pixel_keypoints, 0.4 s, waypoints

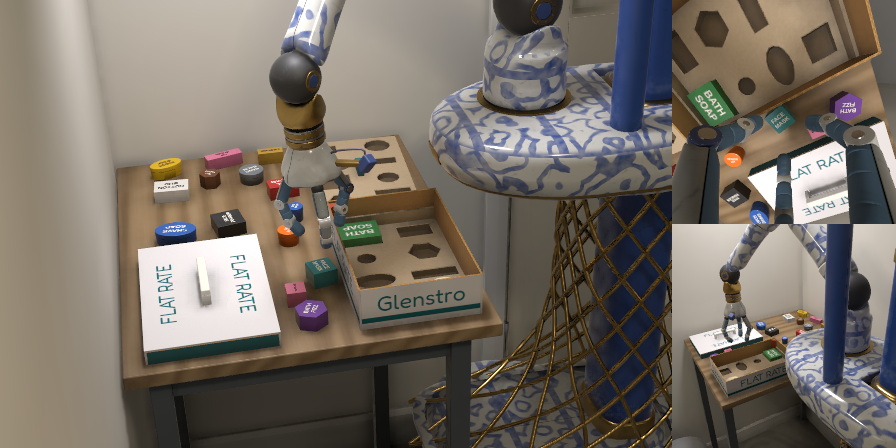R -23 7 1720, 14 86 50, -74 42 -53, 55, tips 0 -35 147, 31 18 147, -31 18 146. Base. Camera 959, -5 -87 -50

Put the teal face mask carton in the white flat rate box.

R457433510485505518469552507t500500500i500500500m500500500 B500500500
